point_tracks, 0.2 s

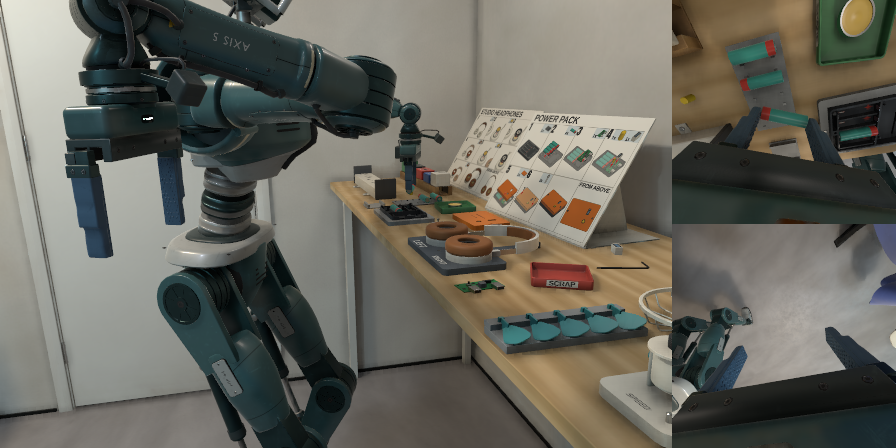R -196 3 532, 4 97 24, -27 25 -93, 110. L 227 -123 1605, 4 97 25, -29 25 -93, 64. Base. Camera 1200, -4 -97 -24
0: (122.8, 104.0, 0.503)
1: (175.6, 211.7, 0.592)
2: (94.7, 244.8, 0.471)
10: (409.6, 142.7, 1.575)
11: (407.6, 185.1, 1.566)
12: (411.9, 180.1, 1.644)
base: (0.000, 0.000, 0.000)

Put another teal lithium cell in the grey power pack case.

0: (122.6, 104.1, 0.502)
1: (175.5, 211.8, 0.592)
2: (94.5, 244.9, 0.471)
10: (409.1, 143.0, 1.567)
11: (405.4, 185.2, 1.565)
12: (413.2, 180.9, 1.629)
